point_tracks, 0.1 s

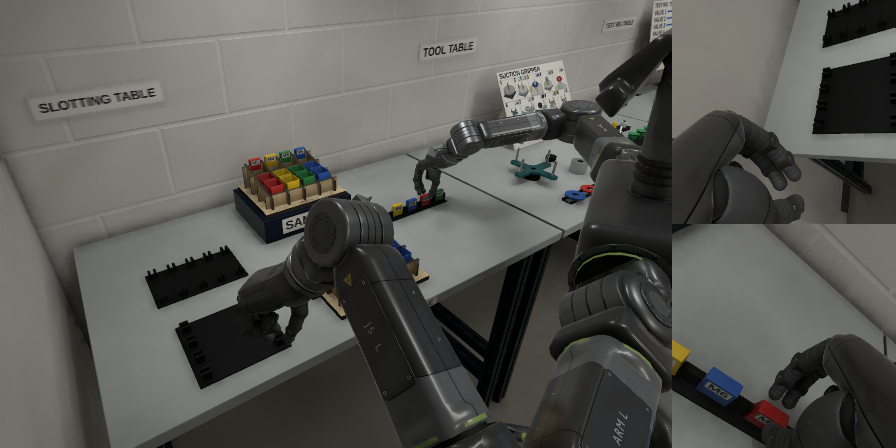R 266 -94 1249, 1 85 53, -55 -44 71, 20, tips 15 30 124, 24 64 126, 7 64 125, -10 40 66, -21 39 60. L -77 148 580, 1 85 53, 93 18 -31, 10, tips 15 -34 125, 24 -59 125, 6 -59 126, -10 -40 66, -21 -39 60. Base. Camera 634, -1 -85 -53
0: (429.3, 153.1, 1.186)
1: (429.8, 193.7, 1.235)
2: (420.4, 188.6, 1.263)
3: (0.015, 0.030, 0.124)
4: (0.024, 0.064, 0.126)
5: (0.007, 0.064, 0.125)
6: (-0.010, 0.040, 0.066)
7: (-0.021, 0.039, 0.060)
10: (271.0, 260.9, 0.516)
11: (288.8, 333.8, 0.575)
12: (269.5, 328.1, 0.584)
13: (0.015, -0.034, 0.125)
14: (0.024, -0.059, 0.125)
15: (0.006, -0.059, 0.126)
16: (-0.010, -0.040, 0.066)
17: (-0.021, -0.039, 0.060)
base: (0.000, 0.000, 0.000)

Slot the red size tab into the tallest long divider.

0: (428.8, 156.7, 1.191)
1: (429.5, 197.1, 1.240)
2: (419.6, 191.6, 1.270)
3: (0.015, 0.028, 0.124)
4: (0.024, 0.066, 0.126)
5: (0.007, 0.066, 0.125)
6: (-0.010, 0.040, 0.065)
10: (270.9, 261.0, 0.516)
11: (288.6, 333.8, 0.575)
12: (269.6, 328.2, 0.584)
13: (0.015, -0.035, 0.124)
15: (0.006, -0.059, 0.125)
16: (-0.010, -0.040, 0.065)
17: (-0.022, -0.039, 0.059)
